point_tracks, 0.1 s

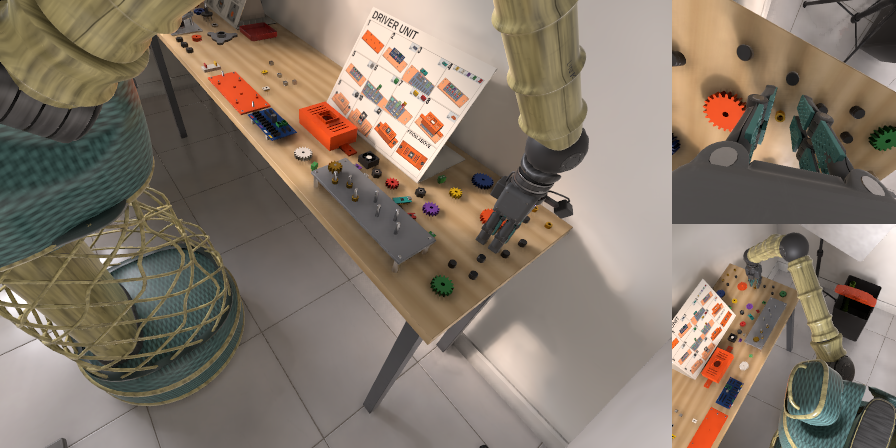R 340 25 720, -7 65 75, -73 48 -49, 30. Base. Camera 568, 7 -65 -75
0: (521.3, 194.5, 0.630)
1: (499.5, 229.0, 0.733)
2: (488.0, 240.7, 0.708)
base: (0.000, 0.000, 0.000)

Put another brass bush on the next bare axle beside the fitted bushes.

0: (518.9, 197.7, 0.637)
1: (497.6, 231.5, 0.739)
2: (486.2, 243.1, 0.715)
